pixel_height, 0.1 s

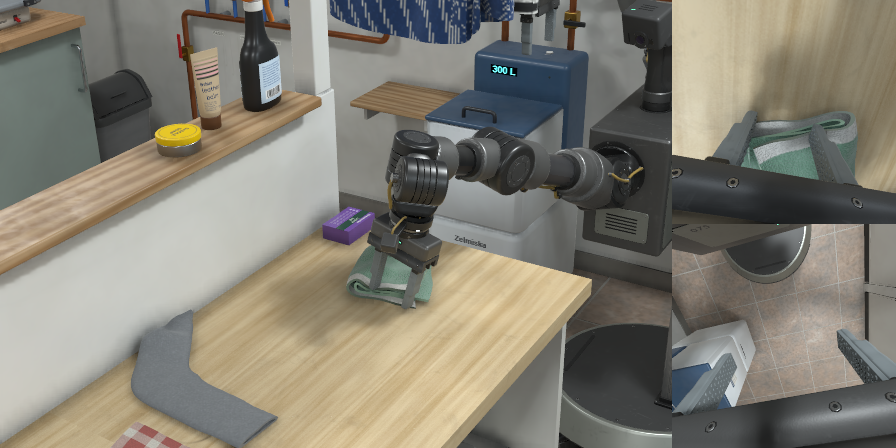R 425 673 2236, 0 100 0, -57 0 -82, 110. L 56 856 1470, -23 97 5, -75 -21 62, 58. Camera 879, -2 44 90, 100 4 0

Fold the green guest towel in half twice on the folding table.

R537041207 L392291022499499498501
